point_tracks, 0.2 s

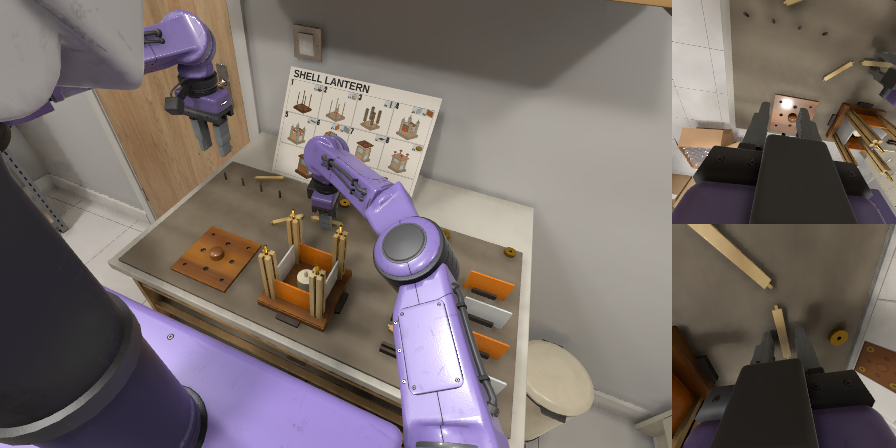R -18 -13 853, 0 61 79, 30 -76 58, 32. L -260 -168 727, -4 70 71, 92 31 -26, 40. Base. Camera 626, 3 -70 -71
0: (326.8, 184.7, 0.758)
1: (324.6, 225.8, 0.838)
2: (331.0, 210.4, 0.868)
10: (200.5, 90.3, 0.642)
11: (225.9, 148.5, 0.719)
12: (202.9, 141.6, 0.735)
base: (0.000, 0.000, 0.000)

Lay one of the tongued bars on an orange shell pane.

0: (326.8, 184.3, 0.758)
1: (326.3, 221.4, 0.845)
2: (329.5, 213.7, 0.861)
10: (200.5, 90.3, 0.642)
11: (225.9, 148.5, 0.719)
12: (203.0, 141.6, 0.735)
